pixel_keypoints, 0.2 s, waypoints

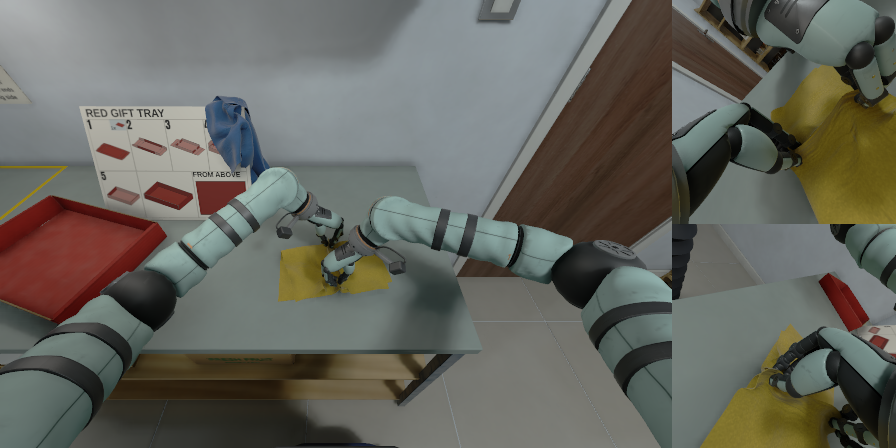R 4 128 575, 0 69 73, -99 11 -11, 0, tips 13 35 104, 18 44 104, 3 42 106. L -14 44 637, 0 68 73, -99 12 -10, 0, tips 13 -30 105, 22 -40 105, 5 -43 107. Base. Head 0 36. Camera 1316, 0 -68 -73

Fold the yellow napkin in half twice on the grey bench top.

R501538511t501513494i500496498m501494497 L492473500t501480493i494510495m499508496 B500500500 E501501
